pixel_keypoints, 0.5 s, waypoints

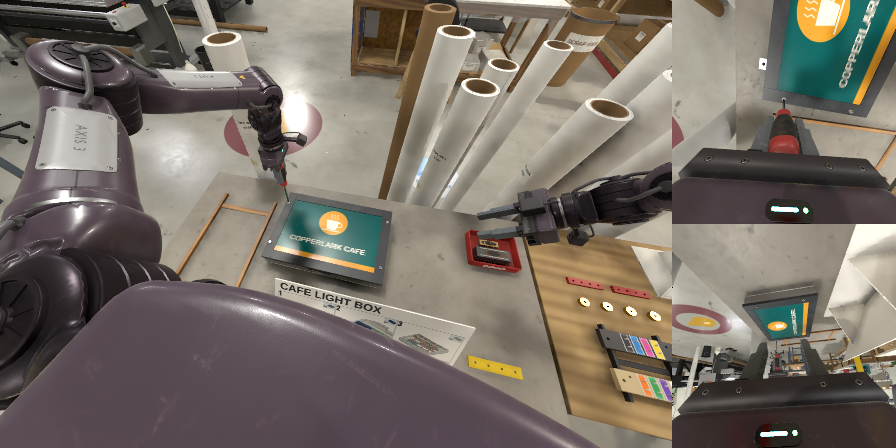R 350 3 531, -67 20 71, -31 80 -52, 47. L -181 -161 747, 0 54 84, -15 83 -53, 29. Base. Head 23 57. Camera 1625, 0 -54 -84

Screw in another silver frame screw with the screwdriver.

R713482503644483502645517503 L436377491443427502445420482 B500500500
